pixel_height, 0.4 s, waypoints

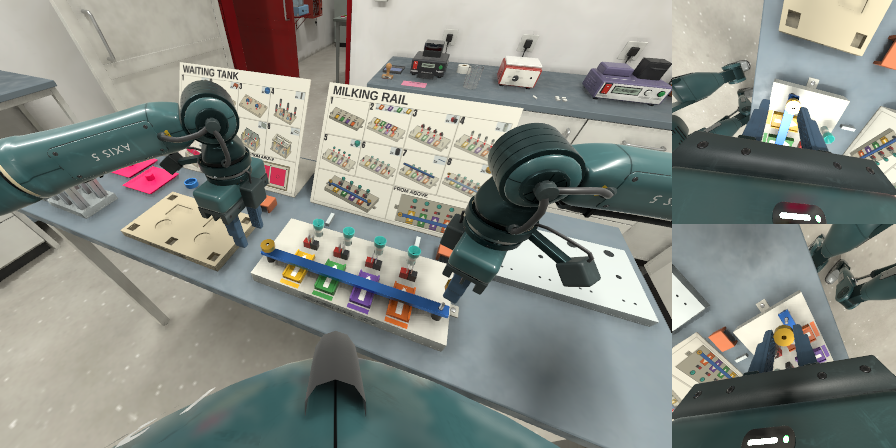R 182 343 209, 0 100 0, -63 0 -78, 26. L -156 340 319, -1 100 -1, 35 1 94, 40. Base. Head 0 45. Camera 473, 0 71 70, 100 0 0

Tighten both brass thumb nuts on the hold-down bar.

R446295101500498500490 L264237098500489500500 B500500500
